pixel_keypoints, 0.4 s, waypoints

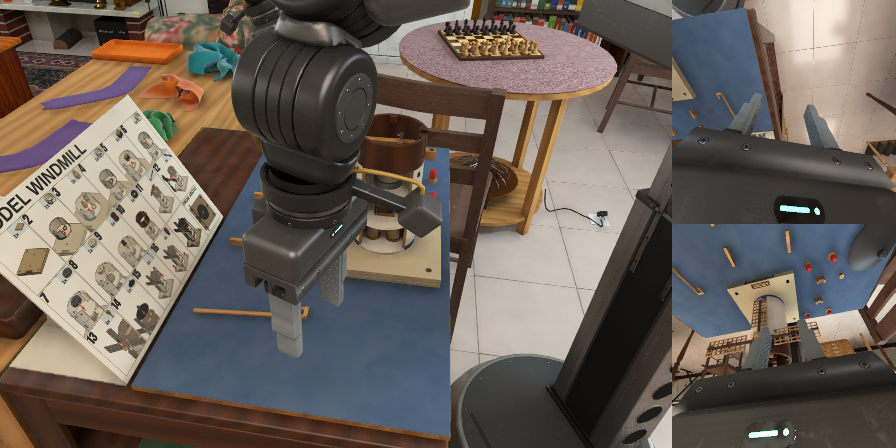R -63 -248 918, 37 77 52, 14 -60 79, 38. L -21 82 464, -1 79 61, -50 52 -69, 60. Base. Camera 661, 1 -79 -61

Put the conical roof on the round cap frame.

R444188613459288614465272609 L473470501 B500500500
